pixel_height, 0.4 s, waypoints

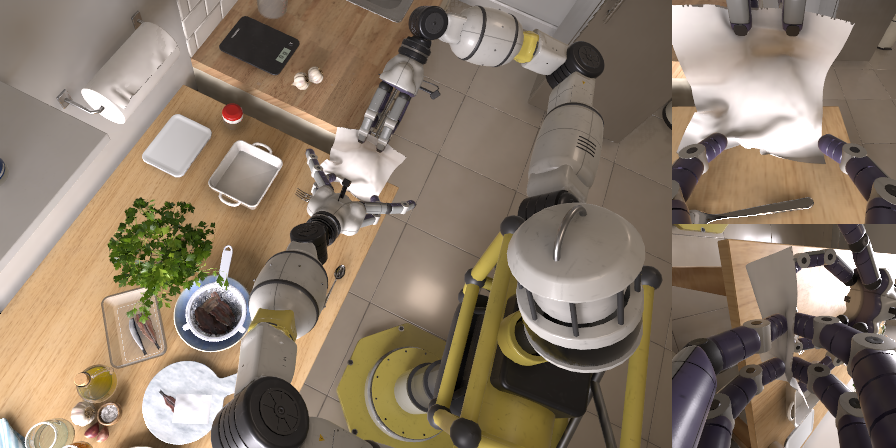R 239 1164 767, -34 65 -69, -29 -76 -58, 0, tips 29 -7 235, 29 17 236, -29 14 236, -29 -11 235. L 207 1234 656, 45 47 76, 87 -5 -49, 202, tips 29 159 208, 29 -164 206, -29 -85 235, -29 57 235. Camera 1295, 10 91 39, 99 -11 0

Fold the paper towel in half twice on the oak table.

R373138131t501516493i500474488m500475488r500522490 L359183059500501500500t500499500i500499500m500499500r500500500
